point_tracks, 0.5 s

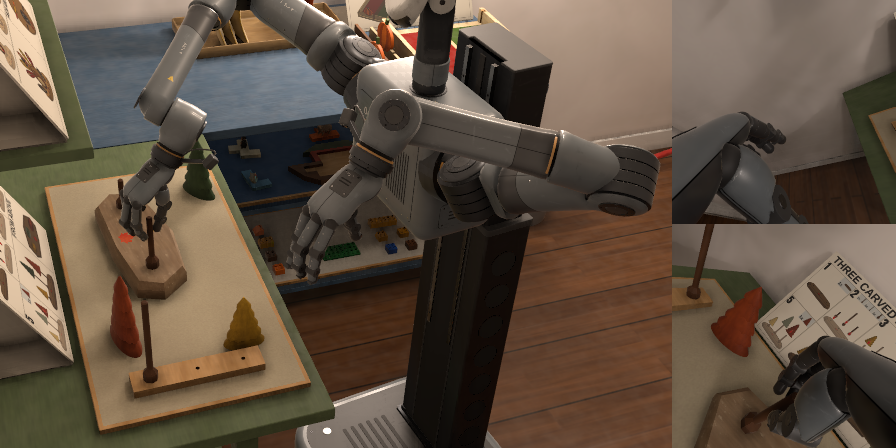R -363 9 1901, -5 81 59, -75 36 -55, 18, tips 17 30 123, 25 64 125, 6 64 124, -13 40 67. L -14 36 1433, -5 81 59, 72 -38 58, 96, tips 17 13 122, 29 -106 123, 6 -107 125, -18 -107 121. Camera 1297, 5 -80 -59
0: (144.1, 176.3, 1.831)
1: (156.3, 224.3, 1.912)
2: (139.7, 231.3, 1.891)
3: (0.017, 0.030, 0.123)
4: (0.025, 0.064, 0.125)
5: (0.006, 0.064, 0.124)
6: (-0.013, 0.040, 0.067)
10: (329.7, 179.6, 1.362)
11: (353.9, 232.5, 1.466)
12: (296.3, 263.6, 1.399)
13: (0.017, 0.013, 0.122)
14: (0.029, -0.106, 0.123)
15: (0.006, -0.107, 0.125)
16: (-0.018, -0.107, 0.121)

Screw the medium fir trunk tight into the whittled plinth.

0: (144.2, 175.4, 1.832)
1: (154.4, 224.8, 1.910)
2: (141.8, 229.5, 1.895)
3: (0.017, 0.031, 0.123)
4: (0.024, 0.053, 0.125)
5: (0.006, 0.056, 0.125)
10: (329.7, 179.5, 1.362)
11: (353.9, 232.4, 1.466)
12: (296.2, 263.5, 1.399)
